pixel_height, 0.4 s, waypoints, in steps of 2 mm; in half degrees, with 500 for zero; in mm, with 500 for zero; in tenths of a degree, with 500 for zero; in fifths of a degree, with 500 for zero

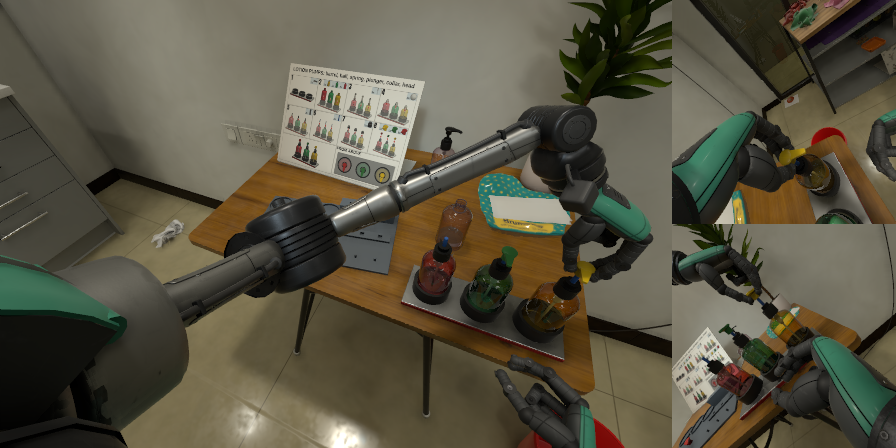R 238 486 158, -51 14 85, 86 0 51, 15, tips 15 32 124, 23 62 125, 6 62 125, -10 40 66, -21 39 60. L 341 368 259, 2 100 -8, -93 5 36, 8, tips 14 -33 124, 24 -58 126, 6 -54 125, -10 -41 60, -21 -41 53. Base. Head 27 39. Camera 1303, -4 71 71, 100 5 0

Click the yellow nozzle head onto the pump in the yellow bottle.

R511371409500500500501t500500500i500500500m500500500r500500500l501500500 L582269465500500500492t501494498i499505499m500501499r500500500l500500500 B500500500
